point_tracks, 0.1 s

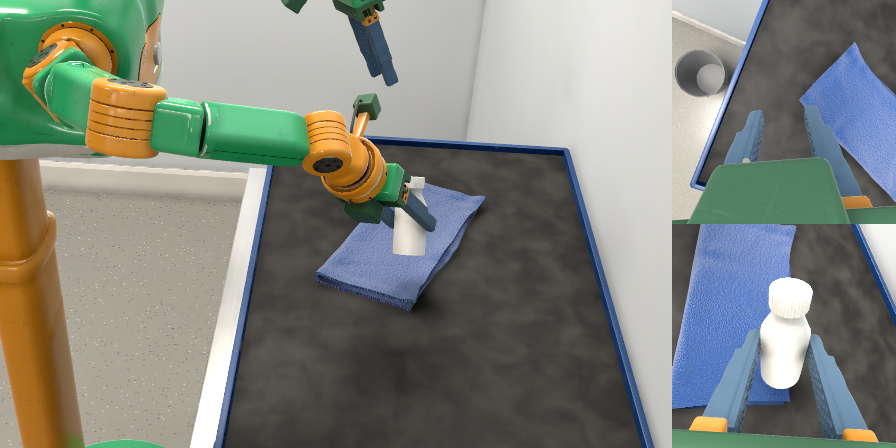R 90 -4 1202, 45 35 82, 86 8 -50, 39. L 65 -214 1379, 33 77 54, 42 40 -82, 36. Camera 787, 5 -81 -58
0: (367.4, 182.2, 1.103)
1: (387.2, 217.8, 1.217)
2: (430.3, 221.3, 1.187)
10: (353.6, -5.9, 1.314)
11: (390.4, 76.1, 1.356)
12: (372.3, 65.4, 1.402)

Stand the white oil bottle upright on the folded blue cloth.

0: (361.4, 185.5, 1.114)
1: (400.1, 209.6, 1.220)
2: (414.3, 212.3, 1.209)
10: (353.7, -5.7, 1.314)
11: (390.5, 76.3, 1.356)
12: (372.5, 65.6, 1.402)
